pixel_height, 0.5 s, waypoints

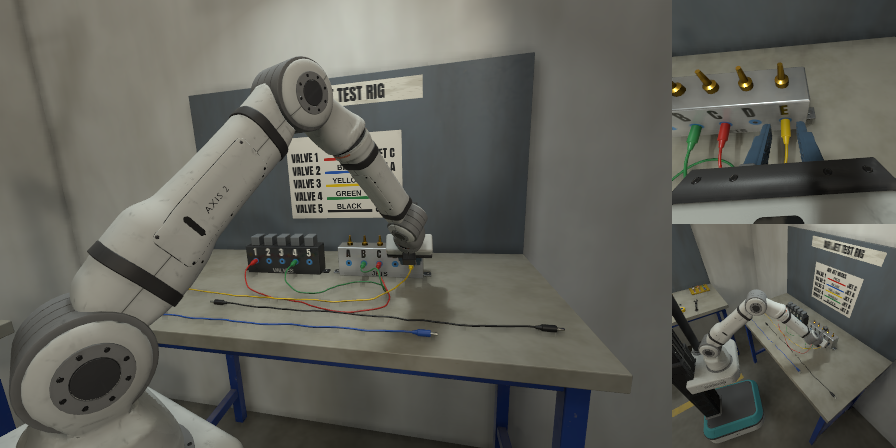R 187 305 874, 18 65 74, 97 0 -24, 32. Base. Camera 370, -1 21 98, 100 6 0

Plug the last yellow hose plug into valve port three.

R375245121504455500500
